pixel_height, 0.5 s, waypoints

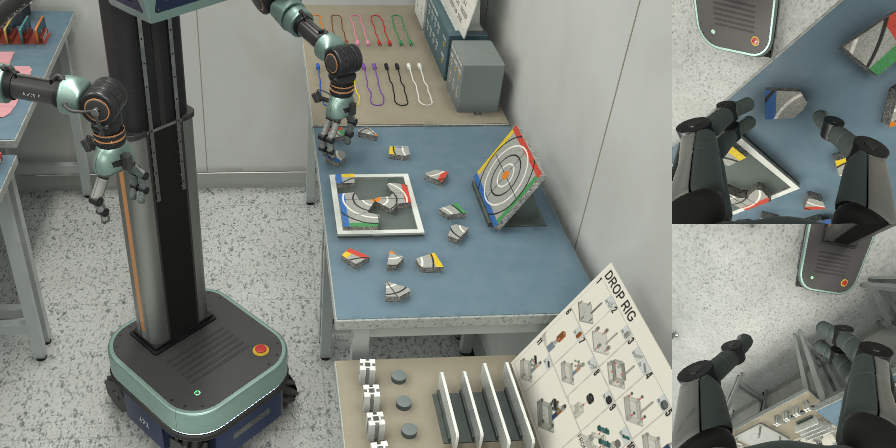R -396 946 1344, 2 100 1, 54 -2 84, 70, tips 0 -44 146, 12 43 147, -12 43 147. L 45 1064 1804, -1 100 -1, 58 2 81, 65, tips 0 41 145, 12 -40 146, -12 -40 147. Base. Camera 1111, 2 59 81, 100 -4 0

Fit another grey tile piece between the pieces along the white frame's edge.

R120205164500500500501t500500500i500500500m500500500 L337152022500501500501t500500500i500500500m500500500 B500500500
